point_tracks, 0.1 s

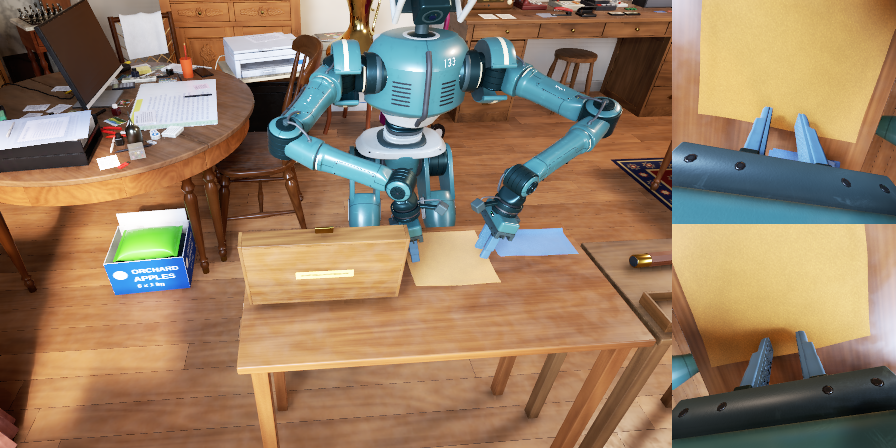R 198 72 1176, 23 78 58, 6 59 -81, 30. L 377 64 1186, -25 79 56, -6 -59 81, 30. Base. Camera 1529, 0 -81 -59
0: (405.9, 214.2, 1.106)
1: (410.8, 245.2, 1.196)
2: (414.6, 257.7, 1.156)
10: (502.7, 210.2, 1.119)
11: (478.7, 241.9, 1.206)
12: (484.8, 254.1, 1.166)
base: (0.000, 0.000, 0.000)

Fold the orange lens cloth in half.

0: (406.2, 218.2, 1.113)
1: (411.0, 248.7, 1.203)
2: (414.9, 261.3, 1.163)
10: (501.1, 214.6, 1.126)
11: (477.4, 245.8, 1.213)
12: (483.5, 258.1, 1.173)
